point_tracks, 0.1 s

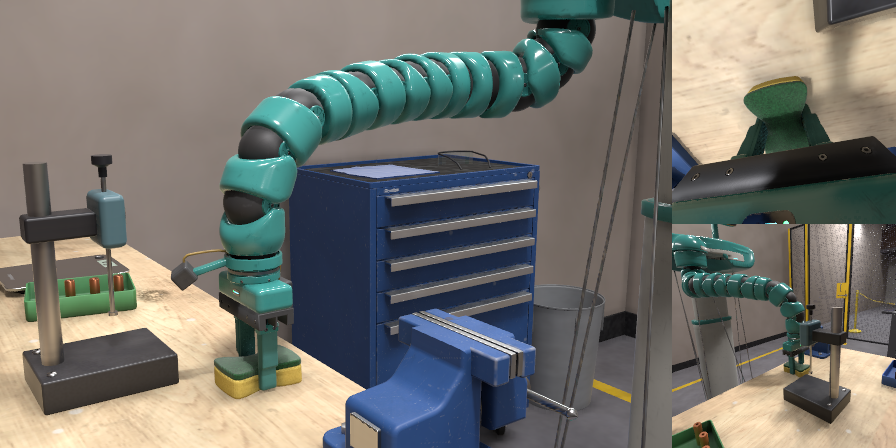R -98 183 894, 1 98 19, -55 -16 82, 44. Camera 371, -1 -98 -20
0: (253.0, 277.3, 0.871)
1: (268.2, 379.2, 0.868)
2: (244.6, 362.3, 0.921)

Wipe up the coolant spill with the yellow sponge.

0: (246.0, 274.9, 0.886)
1: (260.2, 374.7, 0.884)
2: (238.4, 358.8, 0.935)
